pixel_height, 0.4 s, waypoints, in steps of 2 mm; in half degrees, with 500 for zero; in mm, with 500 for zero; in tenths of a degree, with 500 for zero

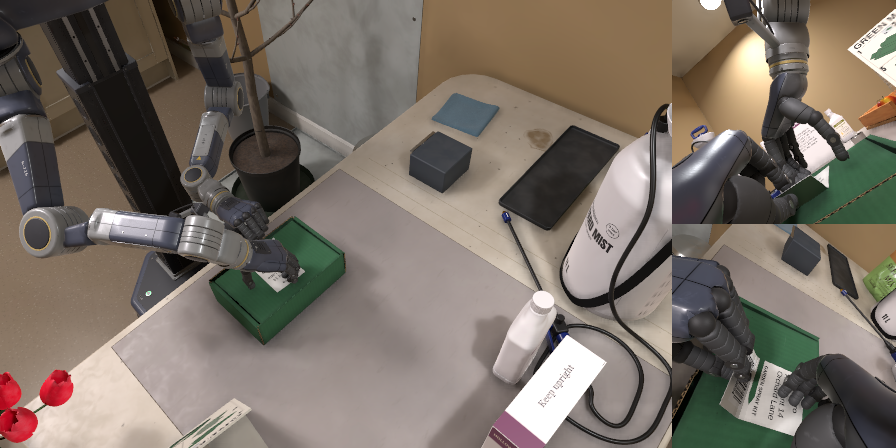R -194 877 601, -8 100 -2, 86 8 51, 56, tips 15 10 125, 21 81 125, 4 80 124, -12 84 122, -27 87 109. L -215 874 667, 56 62 -55, -44 79 43, 0, tips 16 -42 123, 17 -53 125, 7 -45 63, -10 -43 56, -22 -42 51. Base. Camera 1719, -5 76 64, 100 6 0

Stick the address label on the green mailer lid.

R267278416499500503509t500500500i500507501m500510502r500500500l500501500 L259250423500500500500t500509500i498493500m500501501r500501502l500501502 B500500500
